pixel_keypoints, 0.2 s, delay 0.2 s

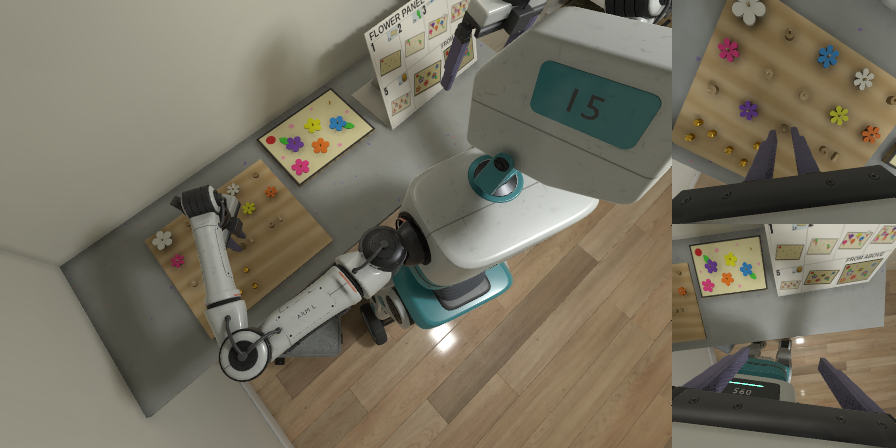R 288 -316 708, 2 35 94, 90 -41 13, 128. L -261 48 922, 2 35 94, 19 -92 34, 26. Base. Camera 930, -2 -35 -94

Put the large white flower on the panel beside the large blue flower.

R663191500 L384501500403503506394546492
